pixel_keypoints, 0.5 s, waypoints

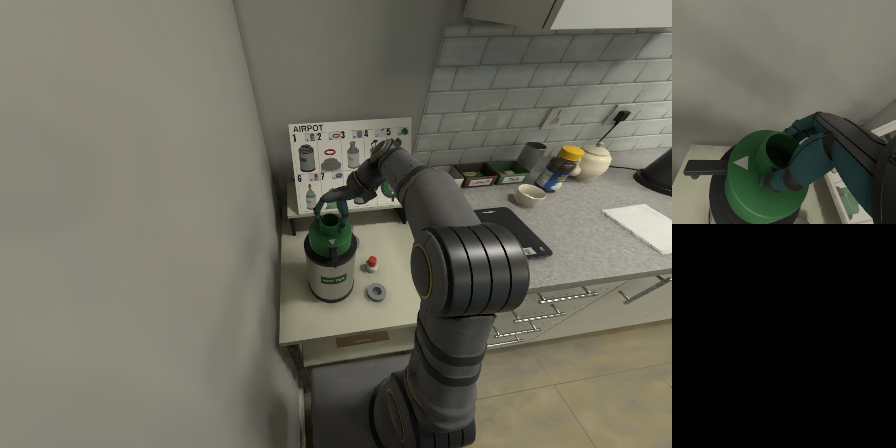R -16 2 599, -14 88 45, -91 -29 28, 43, tips 13 9 105, 19 65 105, 3 66 105. Base. Camera 1479, 0 -71 -71

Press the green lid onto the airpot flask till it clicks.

R499429495505503491481491495t499498500i499502500m500501501 B501501500
